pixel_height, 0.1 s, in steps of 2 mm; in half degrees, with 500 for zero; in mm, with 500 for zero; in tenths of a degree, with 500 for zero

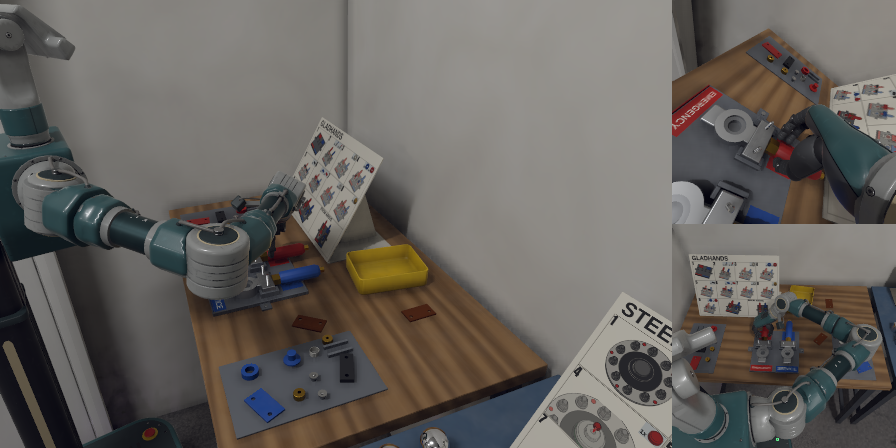R -179 603 1033, -7 100 -3, -39 0 92, 29, tips 11 24 124, 21 66 125, 2 68 126, -10 43 56, -22 42 51. Base. Camera 1530, 0 46 89, 100 1 0

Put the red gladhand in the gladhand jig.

R264235480500500500512t501493500i500508501m501507500r500500502l500499501 B500500500
